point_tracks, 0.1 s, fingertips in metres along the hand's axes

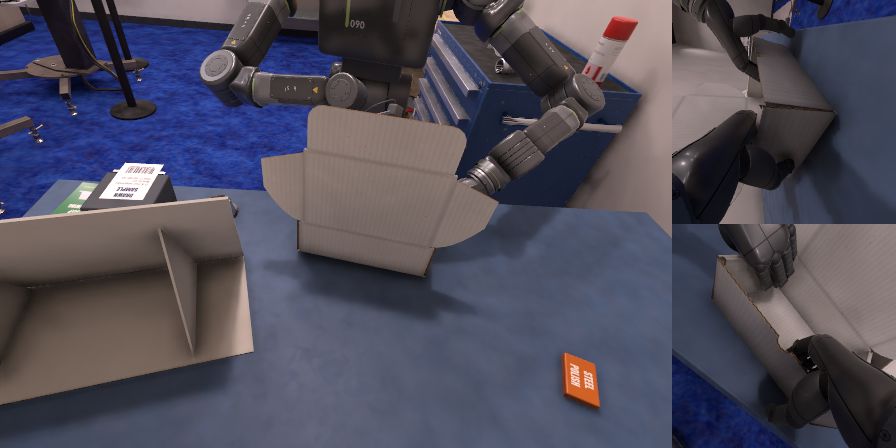R 36 -48 757, -8 69 72, 15 72 -68, 58, tips 15 11 124, 22 84 125, 4 82 125, -13 84 122, -27 85 109. L 176 35 664, -26 96 7, 96 26 -4, 3, tips 15 -39 123, 20 -57 124, 3 -58 124, -12 -60 121, -28 -60 110. Base. Camera 503, 8 -72 -69
0: (358.6, 155.2, 0.671)
1: (348.4, 189.4, 0.783)
2: (354.8, 213.4, 0.730)
3 thumb: (0.015, 0.011, 0.124)
4 index: (0.022, 0.084, 0.125)
5 middle: (0.004, 0.082, 0.125)
6 ring: (-0.013, 0.084, 0.122)
7 little: (-0.027, 0.085, 0.109)
10: (444.6, 180.6, 0.655)
11: (432.8, 243.0, 0.664)
12: (420.9, 239.8, 0.664)
13 thumb: (0.015, -0.039, 0.123)
14 index: (0.020, -0.057, 0.124)
15 middle: (0.003, -0.058, 0.124)
16 ring: (-0.012, -0.060, 0.121)
17 little: (-0.028, -0.060, 0.110)
base: (0.000, 0.000, 0.000)

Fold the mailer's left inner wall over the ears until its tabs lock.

0: (357.1, 160.1, 0.678)
1: (347.0, 191.4, 0.793)
2: (353.0, 216.8, 0.740)
4 index: (0.021, 0.086, 0.126)
5 middle: (0.004, 0.085, 0.127)
6 ring: (-0.013, 0.085, 0.122)
7 little: (-0.027, 0.086, 0.109)
10: (445.3, 180.5, 0.653)
11: (432.6, 242.8, 0.662)
12: (422.1, 239.9, 0.662)
13 thumb: (0.019, -0.070, 0.107)
14 index: (0.020, -0.045, 0.119)
15 middle: (0.004, -0.044, 0.117)
16 ring: (-0.012, -0.056, 0.119)
17 little: (-0.027, -0.056, 0.109)
